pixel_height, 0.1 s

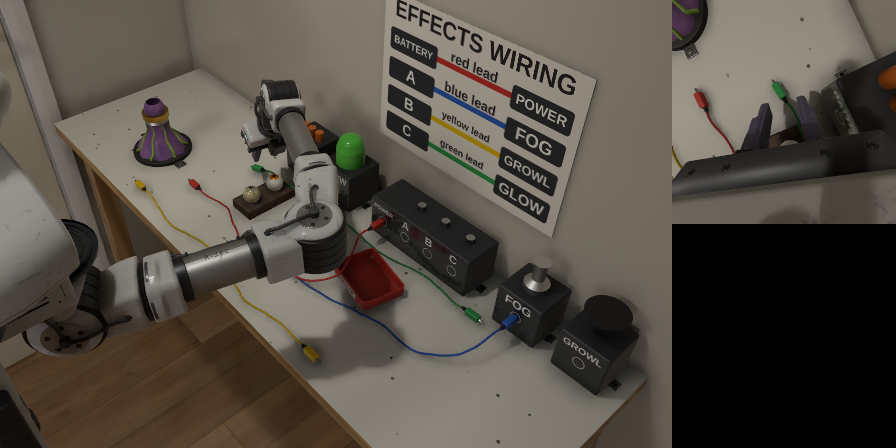R -158 851 1183, -23 87 44, 89 0 46, 33. Base. Camera 923, 0 67 75, 100 1 0

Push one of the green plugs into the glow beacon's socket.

R258153053501490499504 B500500500
